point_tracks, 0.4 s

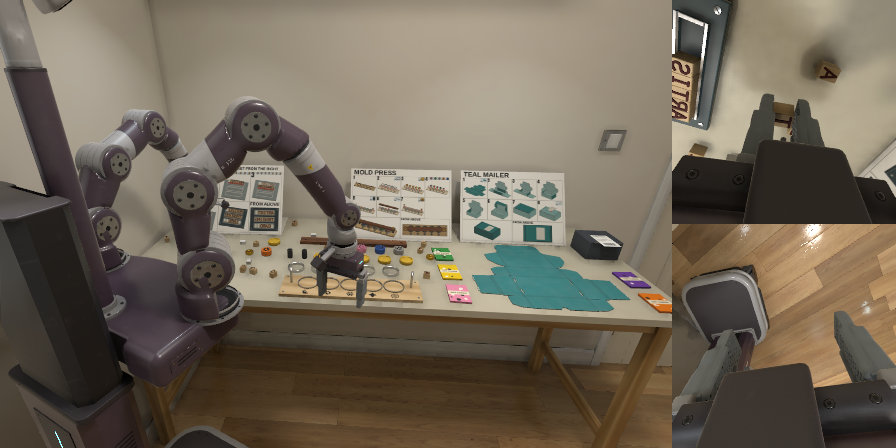R 13 177 892, -1 91 41, 89 20 -40, 94. L -484 60 1323, -1 91 41, -13 -41 90, 21. Base. Camera 674, 1 -91 -41
0: (341.1, 251.9, 0.842)
1: (320.0, 288.1, 0.915)
2: (361.2, 300.7, 0.869)
10: (199.2, 209.1, 1.274)
11: (205.1, 236.7, 1.342)
12: (202.9, 241.7, 1.305)
base: (0.000, 0.000, 0.000)

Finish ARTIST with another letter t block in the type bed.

0: (341.1, 252.0, 0.842)
1: (320.0, 288.2, 0.914)
2: (361.3, 300.8, 0.868)
10: (186.5, 216.9, 1.206)
11: (194.1, 245.8, 1.272)
12: (190.2, 250.7, 1.239)
